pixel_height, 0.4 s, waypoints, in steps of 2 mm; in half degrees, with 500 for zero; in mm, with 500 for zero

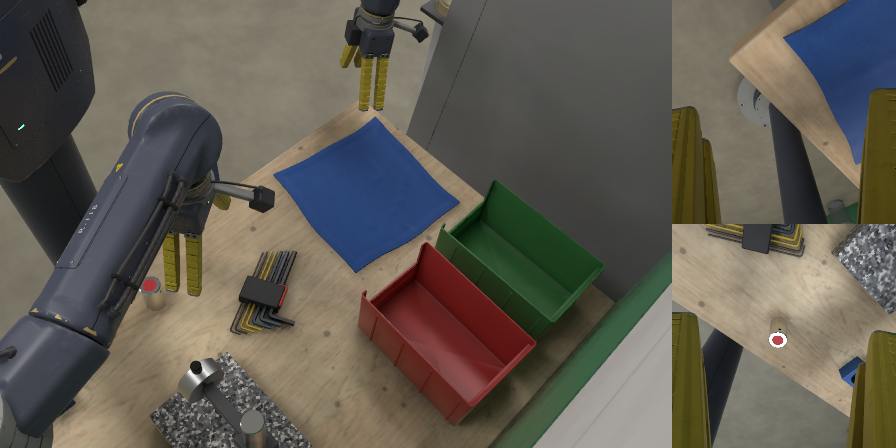R -142 794 449, 0 100 0, -18 0 -98, 110. L 105 948 908, -9 98 -16, 24 -13 -96, 110. Camera 1929, 5 85 53, 100 -6 0

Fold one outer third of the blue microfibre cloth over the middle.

R200244568500500500501 L376093505520453493501
